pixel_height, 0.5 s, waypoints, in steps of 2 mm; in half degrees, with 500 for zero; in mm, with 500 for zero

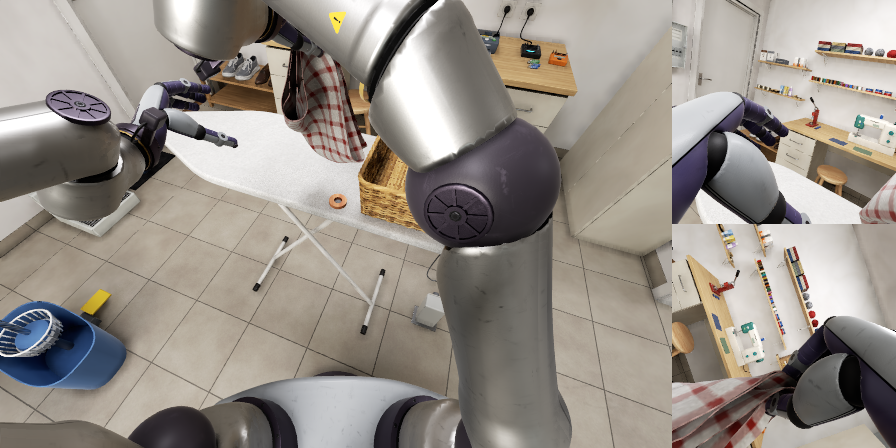R -35 179 518, 55 68 48, -18 -47 86, 0, tips 19 42 138, 23 60 139, 6 57 140, -12 53 134. L -222 280 460, 54 54 64, 53 37 -76, 100, tips 17 7 137, 28 -109 138, 6 -109 138, -17 -110 134. Camera 1436, 0 79 61, 100 0 0

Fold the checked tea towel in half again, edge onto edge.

R314041629500500500499t504545475i498473487m500482490r500500500 L239120581512488473499t500500500i500500500m500500500r500500500
